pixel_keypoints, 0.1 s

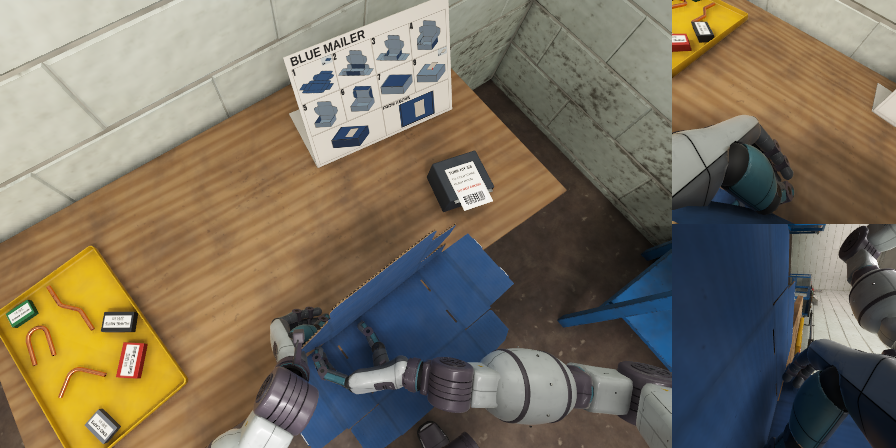R 16 271 920, -51 -50 70, -83 51 -24, 92, tips 21 1 153, 30 113 155, 6 114 155. L -37 207 892, 61 -20 76, 79 13 -60, 4, tips 22 -46 153, 30 -70 155, 6 -70 155. Base. Camera 978, 0 -33 -94

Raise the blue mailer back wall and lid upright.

R536735503523658502488694505t507505501i500501500m500500500 L441668502484637502474632506t500500501i500500500m500499500 B500500500
